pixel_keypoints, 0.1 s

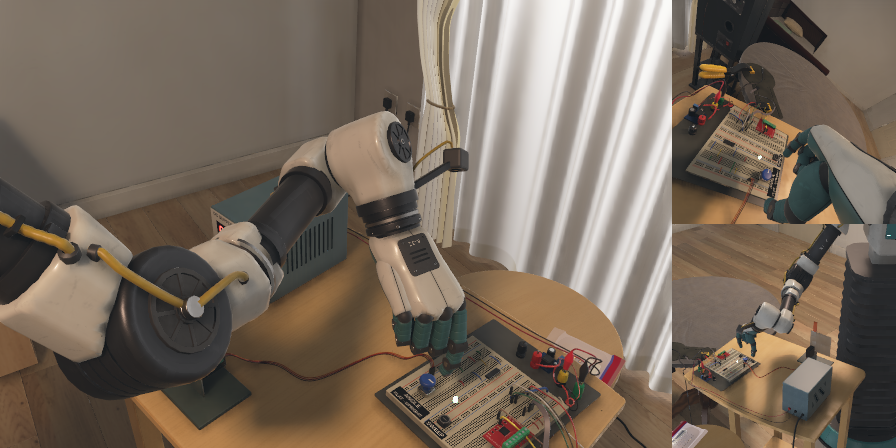R 100 133 705, -1 83 56, 49 50 -72, 40, tips 15 9 124, 15 84 125, 7 43 74, -10 40 66, -22 39 59. Camera 594, 1 -83 -56

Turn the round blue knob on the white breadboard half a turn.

R609510497583620495613665499t500500500i500500500m500500499r500500499l500500500
